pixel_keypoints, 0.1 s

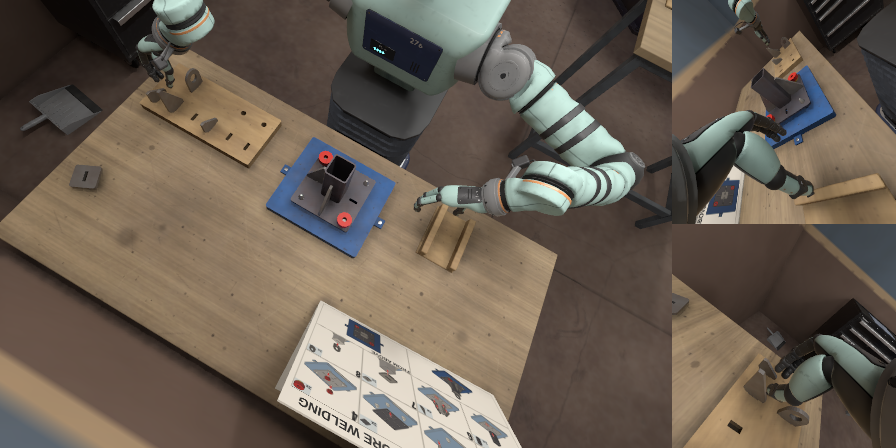R -376 -314 661, -20 44 88, -86 -51 6, 18, tips 13 24 104, 17 55 106, 4 55 105. L 216 -33 642, -12 30 95, 98 19 7, 70, tips 13 2 105, 18 -81 106, 3 -81 105. Base. Camera 690, 12 -30 -95

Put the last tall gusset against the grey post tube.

R308204513335294511318279511t500500500i500501500m500500500 L631439500622482500578469500i500500500m500500500 B500500500
